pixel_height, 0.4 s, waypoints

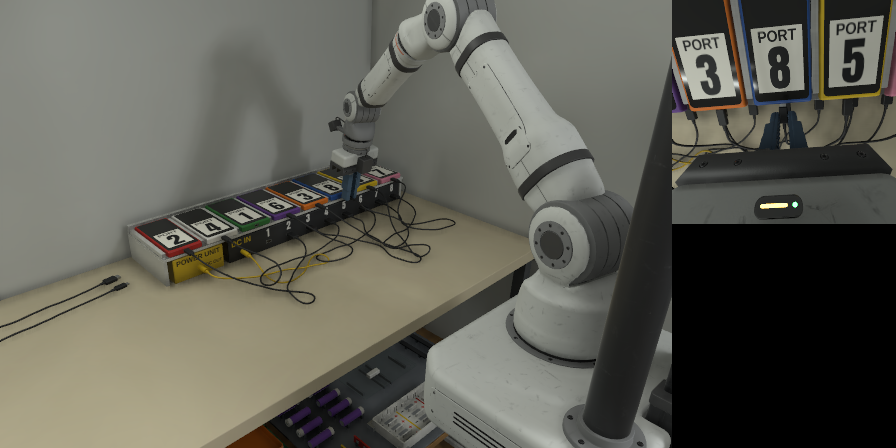R 33 520 1272, -11 99 13, 74 0 67, 11. Base. Camera 600, 0 43 90, 100 0 0

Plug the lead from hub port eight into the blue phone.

R346192079500500500489
